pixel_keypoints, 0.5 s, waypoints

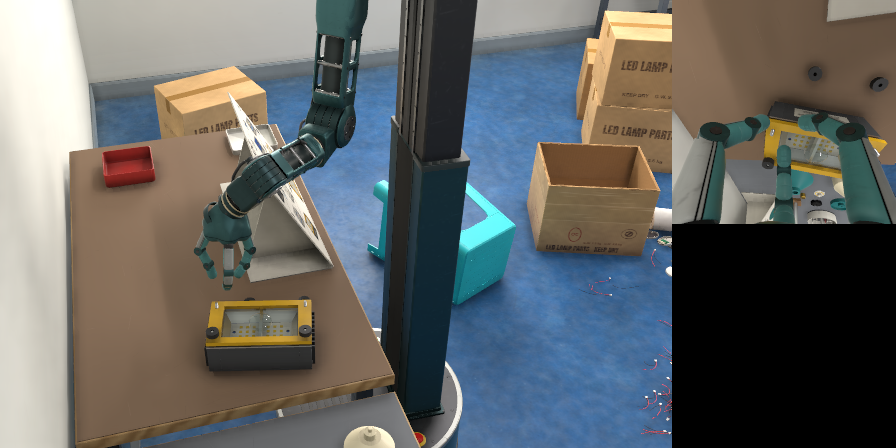R -219 103 1549, -8 88 47, 94 22 -25, 40, tips 0 -28 153, 24 14 152, -25 14 152. Base. Camera 1117, 0 -81 -58

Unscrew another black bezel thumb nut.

R395515482384592484385611452t500499499i500500500m499500500 B500500500
